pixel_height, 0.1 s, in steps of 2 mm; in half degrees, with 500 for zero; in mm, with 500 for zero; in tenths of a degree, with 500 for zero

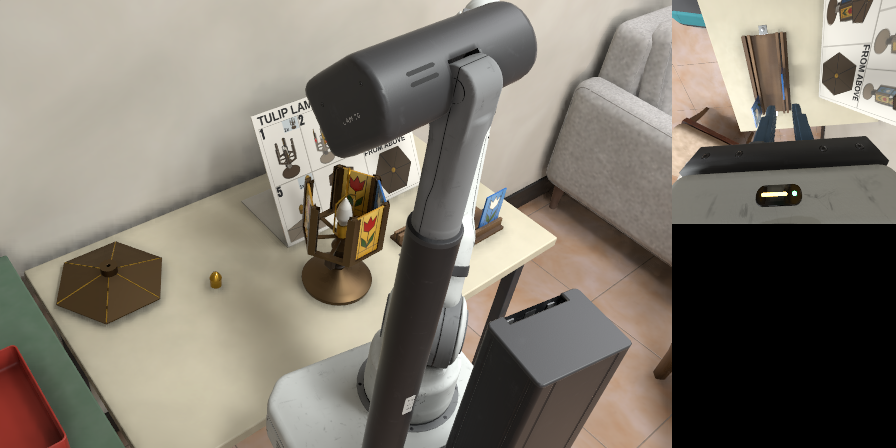R 314 815 1225, 0 100 0, -63 0 78, 22. Base. Camera 1826, 5 67 74, 100 -8 0

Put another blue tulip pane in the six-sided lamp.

R449145483500500500500 B500500500
